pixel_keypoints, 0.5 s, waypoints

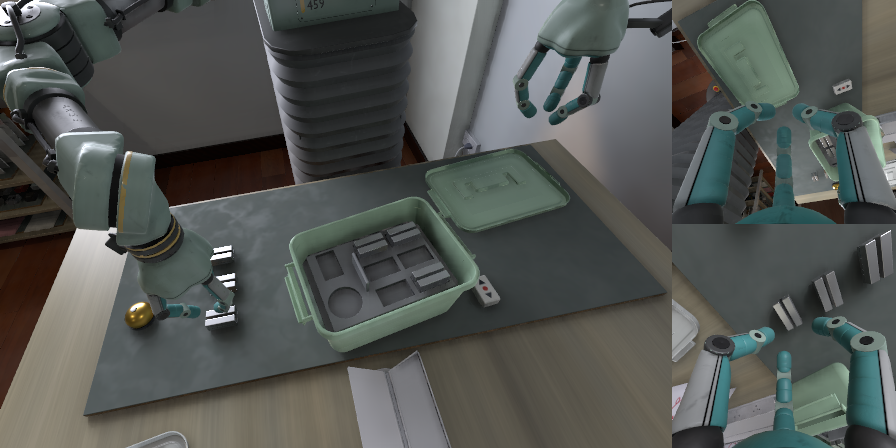R -198 118 510, 7 64 77, 75 -54 38, 40, tips 0 -21 146, 37 21 147, -18 10 147. L 314 -172 498, 7 64 76, 35 70 -62, 23, tips 0 20 146, 17 -10 146, -17 -10 146. Base. Camera 554, -7 -64 -76

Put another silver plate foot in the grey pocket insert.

R344571565357648552393611553t500500500i500500500m500500500 L749194501t500500499i500500500m500500500 B500500500
